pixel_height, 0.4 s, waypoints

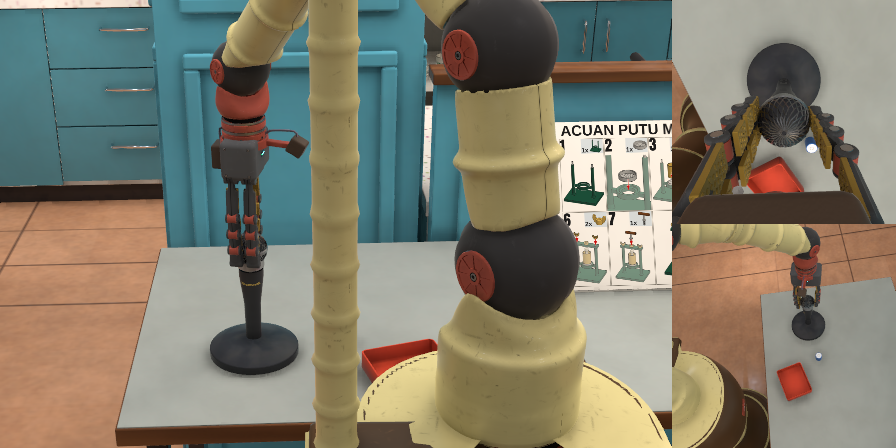R -132 668 1397, 1 100 0, 18 0 98, 50. Camera 855, 0 41 91, 100 0 0

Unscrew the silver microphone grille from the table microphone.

R249244188500461500490
